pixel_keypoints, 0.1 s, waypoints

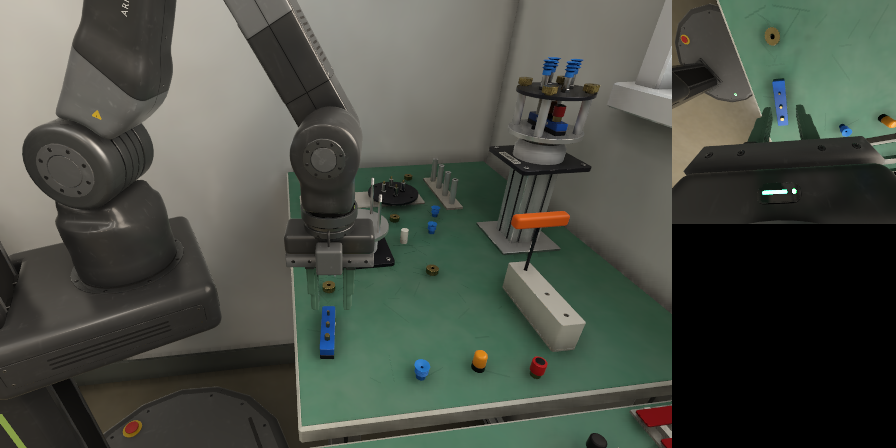R -7 106 551, 1 86 51, 100 0 -2, 34. Base. Camera 1259, -1 -86 -51

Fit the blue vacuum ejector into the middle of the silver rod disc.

R489522513471626511509626511 B500500500
